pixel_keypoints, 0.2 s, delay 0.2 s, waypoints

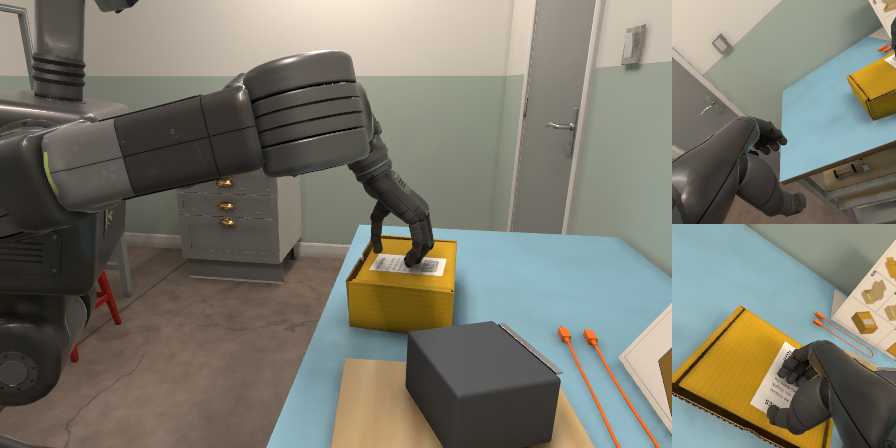R 98 43 773, -14 90 42, 95 24 -19, 38, tips 15 19 124, 21 73 125, 4 72 124, -13 74 121, -28 77 109. L -54 -131 1057, 27 93 23, -96 27 6, 68, tips 15 -5 124, 21 -89 125, 4 -88 125, -12 -89 122, -28 -86 109. Base. Camera 356, 0 -96 -29

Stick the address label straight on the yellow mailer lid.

R573444503538537503575553502t500500500i500504501m500507503r500503501l500500500 L452313550450394551479383562t500491500i500509500m500509500r500510500l500505500 B500500500
